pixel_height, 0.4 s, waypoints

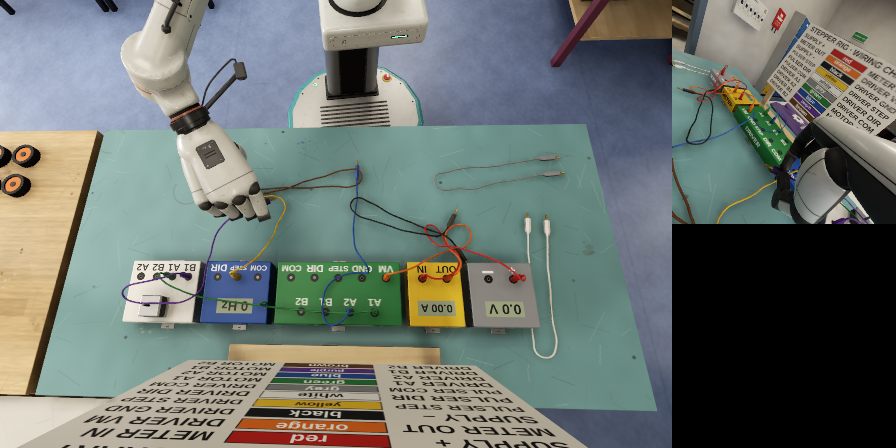R -184 642 255, 12 98 -16, 46 -20 -86, 0, tips 25 54 155, 26 78 157, 9 64 89, -14 61 80, -31 59 73. Base. Camera 774, -4 95 32, 100 5 0

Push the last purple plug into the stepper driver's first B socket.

R252205173483483512500t501511495i502489494m500500500r500500500l500500500 B500500500
